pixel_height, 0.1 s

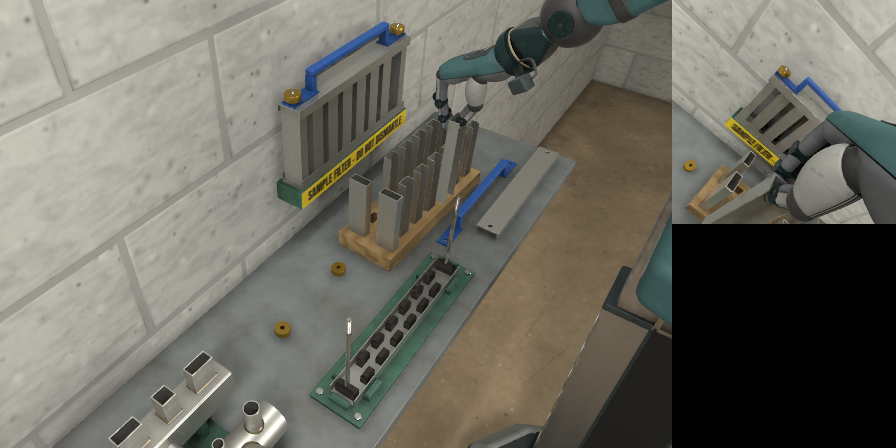R 181 477 760, -5 100 6, -78 -8 62, 0, tips 16 40 124, 21 51 125, 5 52 125. Base. Camera 844, 0 67 74, 100 0 0

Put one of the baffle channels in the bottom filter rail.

R448140333500499500500t505524489i499485492m500493496 B500500500
